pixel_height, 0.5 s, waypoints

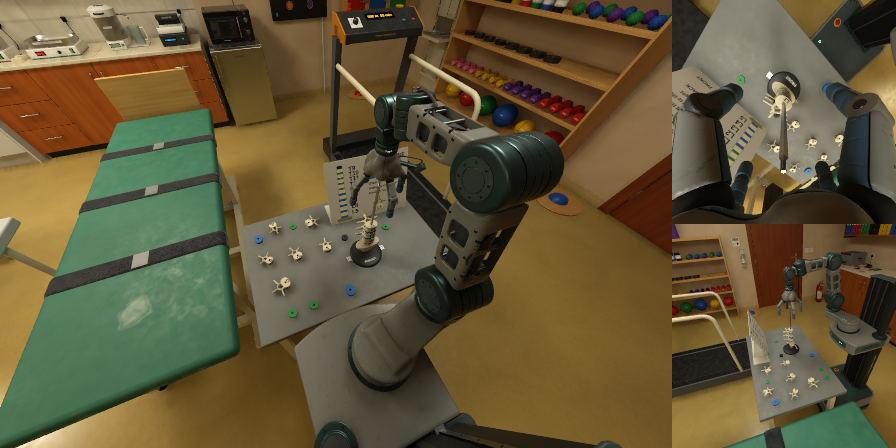R 130 497 515, 0 100 0, -94 0 -34, 144, tips 0 -81 158, 82 0 158, 0 82 158, -81 0 158. Base. Head -22 52. Camera 858, 0 78 62, 100 0 0

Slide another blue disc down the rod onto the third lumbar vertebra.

R379171464500493500461t500521500i480500500m500480500r522500500 B500500500
